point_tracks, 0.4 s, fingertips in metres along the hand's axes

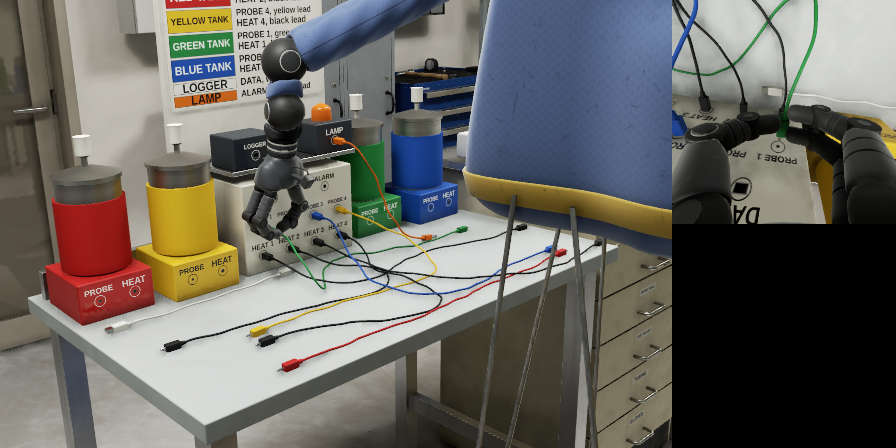R -125 19 1621, -10 90 42, -69 25 -68, 6, tips 0 -16 158, 15 13 160, -15 13 160. Base. Camera 575, -3 -96 -28
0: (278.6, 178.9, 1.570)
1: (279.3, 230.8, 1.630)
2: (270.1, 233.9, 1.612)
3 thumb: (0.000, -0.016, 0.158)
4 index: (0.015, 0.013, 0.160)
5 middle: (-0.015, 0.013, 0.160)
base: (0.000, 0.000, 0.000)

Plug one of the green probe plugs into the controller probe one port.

0: (275.1, 178.0, 1.581)
1: (275.4, 230.4, 1.637)
2: (268.4, 232.9, 1.623)
3 thumb: (0.000, -0.009, 0.155)
4 index: (0.015, 0.008, 0.157)
5 middle: (-0.015, 0.007, 0.157)
